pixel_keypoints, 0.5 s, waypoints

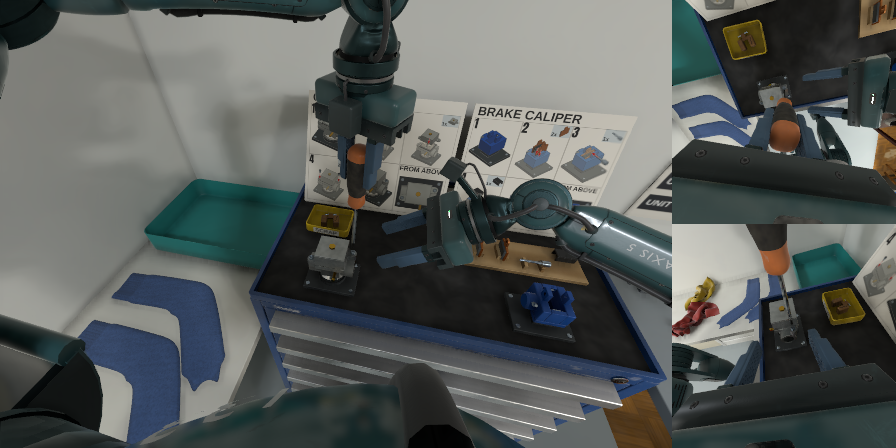R 87 32 466, -81 27 52, 22 -68 70, 66. L 31 -71 400, 0 70 71, 78 45 -44, 29. Base. Head 15 44. Camera 472, 0 -72 -70

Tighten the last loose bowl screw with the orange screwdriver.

R627498500 L529290499527420534515426463 B500500500
